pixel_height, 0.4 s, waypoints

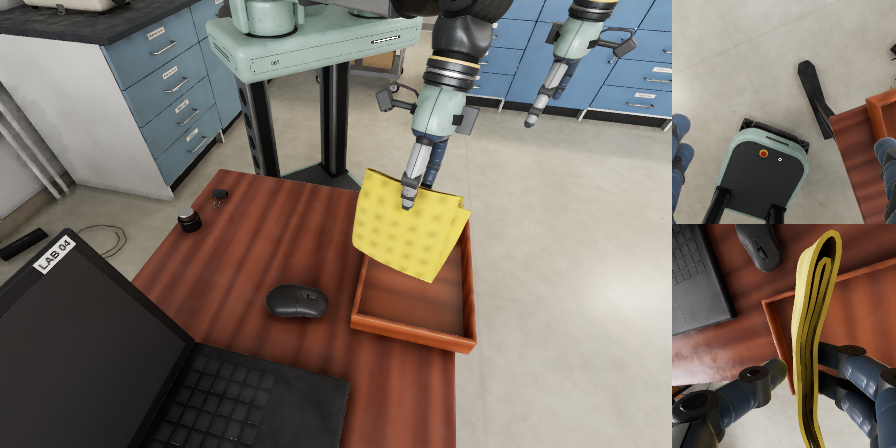R 108 306 337, -17 93 -31, 44 36 82, 15, tips 0 -6 144, 12 26 146, -12 26 146. L 404 293 596, 0 100 0, -62 0 -79, 126, tips 0 75 145, 12 -74 147, -12 -74 147. Camera 532, 1 73 68, 100 -1 0

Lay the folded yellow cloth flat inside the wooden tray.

R433235164492470502486t500512494i500487497m500488497 L542103239
